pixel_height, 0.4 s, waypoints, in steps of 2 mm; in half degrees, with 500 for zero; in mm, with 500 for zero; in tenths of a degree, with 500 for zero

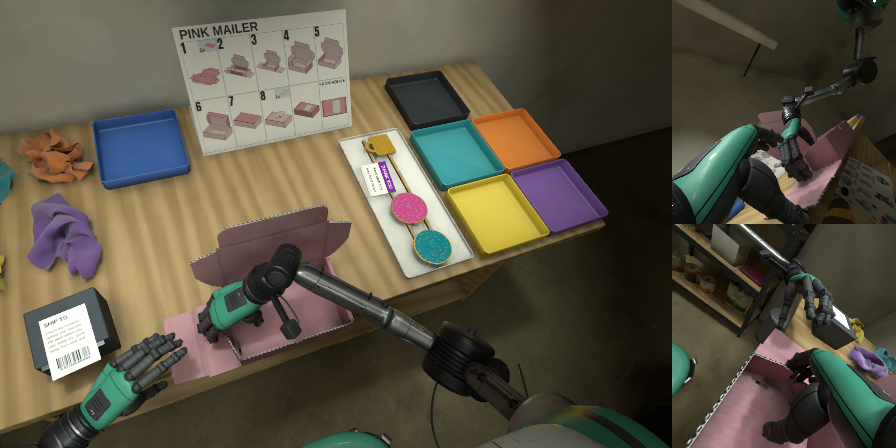R -93 832 254, 2 100 0, -93 2 -36, 72, tips 15 3 124, 21 90 125, 3 91 126, -12 91 122, -28 93 108. L -196 800 168, 61 50 61, -36 86 -35, 96, tips 15 12 123, 21 -106 124, 4 -106 125, -13 -107 122, -28 -103 103. Base. Camera 1654, 11 84 53, 99 -13 0

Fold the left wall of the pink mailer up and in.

R236330404501500501501i500500500m500500500r500500500l500500500 L183366417503500497500t500500500i500500500m500500500r500500500l500499499
